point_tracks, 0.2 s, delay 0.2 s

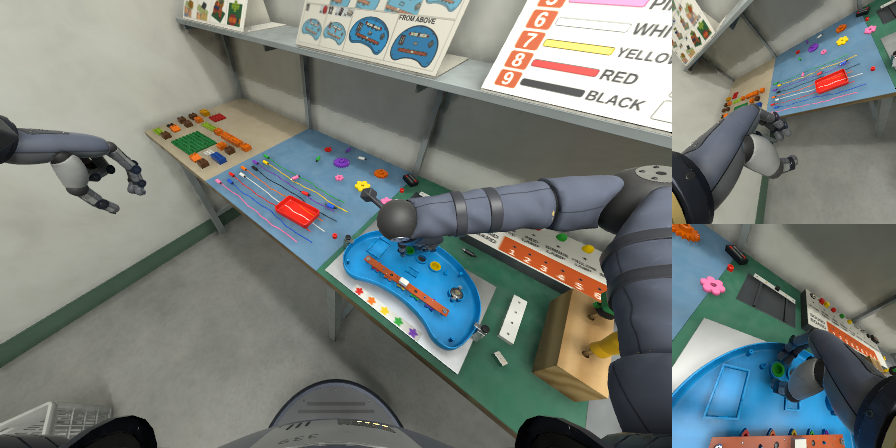R 191 62 595, 3 64 77, 83 -44 34, 31, tips 15 24 125, 23 71 125, 6 71 125, -10 42 61, -21 40 55. L -361 -47 391, 0 66 75, -25 73 -64, 31, tips 15 -23 125, 24 -69 126, 6 -70 126, -10 -41 65, -22 -39 59. Base. Head 0 49. Camera 532, 0 -66 -75
0: (421.3, 216.4, 0.502)
1: (401.8, 251.9, 0.586)
2: (416.2, 242.4, 0.603)
3: (0.015, 0.024, 0.125)
4: (0.023, 0.071, 0.125)
5: (0.006, 0.071, 0.125)
6: (-0.010, 0.042, 0.061)
7: (-0.021, 0.040, 0.055)
10: (58.0, 125.9, 0.301)
11: (108.5, 205.5, 0.375)
12: (134.1, 185.6, 0.408)
13: (0.015, -0.023, 0.125)
14: (0.024, -0.069, 0.126)
15: (0.006, -0.070, 0.126)
16: (-0.010, -0.041, 0.065)
17: (-0.022, -0.039, 0.059)
base: (0.000, 0.000, 0.000)
head: (0.000, 0.851)

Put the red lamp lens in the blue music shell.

0: (422.2, 214.3, 0.497)
1: (402.1, 250.7, 0.580)
2: (417.2, 240.7, 0.598)
3: (0.015, 0.023, 0.124)
6: (-0.010, 0.042, 0.064)
7: (-0.022, 0.040, 0.058)
10: (58.0, 125.9, 0.301)
11: (108.6, 205.5, 0.375)
12: (134.1, 185.6, 0.407)
13: (0.016, -0.024, 0.125)
15: (0.007, -0.070, 0.126)
17: (-0.021, -0.039, 0.059)
head: (0.002, 0.848)
